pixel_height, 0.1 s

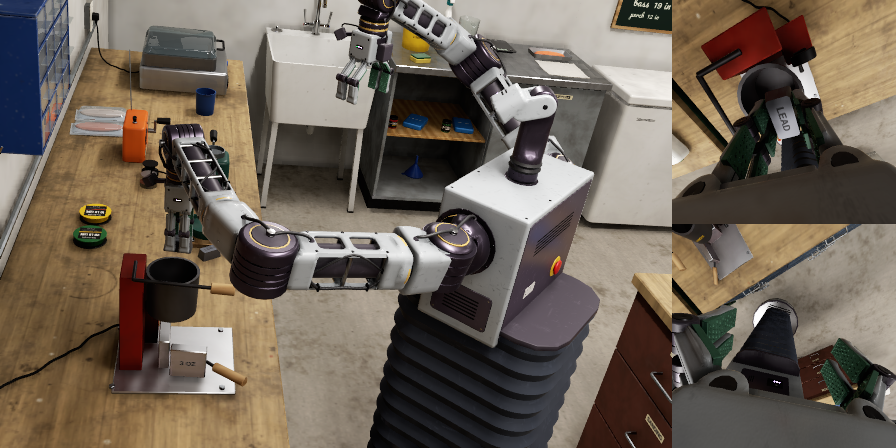R 144 606 1692, 0 100 0, 60 0 80, 112. L -218 910 1485, 0 100 0, 0 0 100, 32. Camera 1231, 7 49 87, 99 -14 0

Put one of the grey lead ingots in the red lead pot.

R361094625500500500500 L175246307500500500486
